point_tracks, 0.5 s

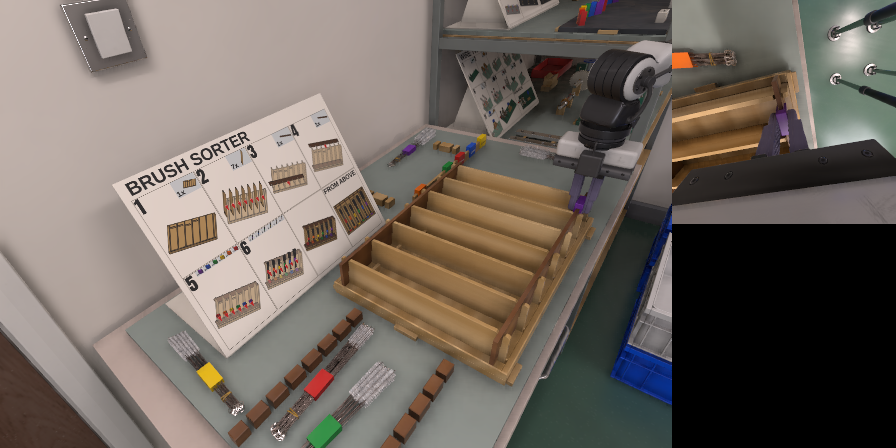R 440 -37 696, 10 81 58, 75 32 -58, 12. Base. Camera 1308, -10 -81 -58
0: (599.2, 140.3, 0.627)
1: (569.9, 200.1, 0.705)
2: (589.9, 205.2, 0.687)
base: (0.000, 0.000, 0.000)

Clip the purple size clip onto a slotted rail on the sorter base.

0: (600.2, 137.8, 0.624)
1: (570.9, 198.1, 0.702)
2: (590.4, 203.1, 0.684)
